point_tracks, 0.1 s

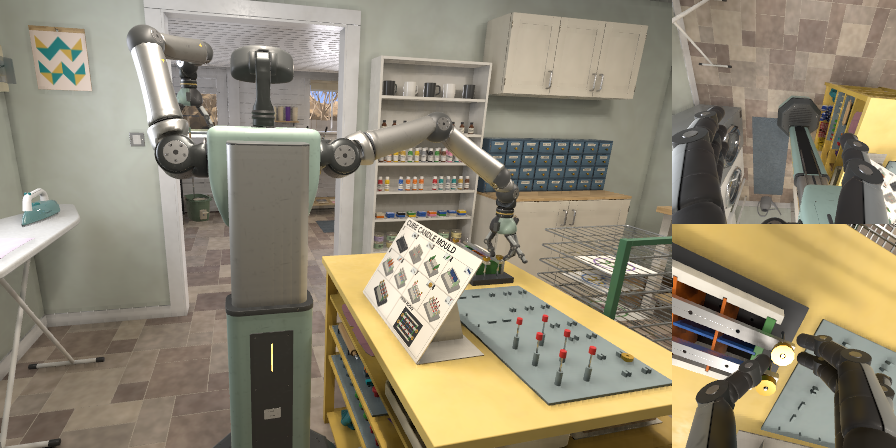R 602 113 1477, -1 96 26, 67 21 -72, 30, tips 0 -25 145, 23 23 146, 0 23 147, -23 102 129. L -544 -357 1512, -3 96 26, 97 -4 24, 126, tips 0 76 145, 23 -74 147, 0 -74 147, -23 -74 147. Base. Camera 1432, 3 -96 -26
0: (502.4, 222.4, 1.446)
1: (491.9, 252.0, 1.495)
2: (504.9, 255.6, 1.459)
3: (0.000, -0.025, 0.145)
4: (0.023, 0.023, 0.146)
5: (0.000, 0.023, 0.147)
6: (-0.023, 0.102, 0.129)
10: (188.7, 95.0, 1.480)
11: (211.1, 128.7, 1.529)
12: (170.2, 128.0, 1.495)
13: (0.000, 0.076, 0.145)
14: (0.023, -0.074, 0.147)
15: (0.000, -0.074, 0.147)
16: (-0.023, -0.074, 0.147)
base: (0.000, 0.000, 0.000)

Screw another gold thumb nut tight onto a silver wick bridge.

0: (502.5, 222.4, 1.445)
1: (493.7, 252.5, 1.490)
2: (503.4, 255.1, 1.464)
3: (0.000, -0.019, 0.145)
4: (0.023, 0.019, 0.146)
5: (0.000, 0.019, 0.147)
10: (188.8, 95.0, 1.481)
11: (211.1, 128.8, 1.529)
12: (170.2, 128.0, 1.495)
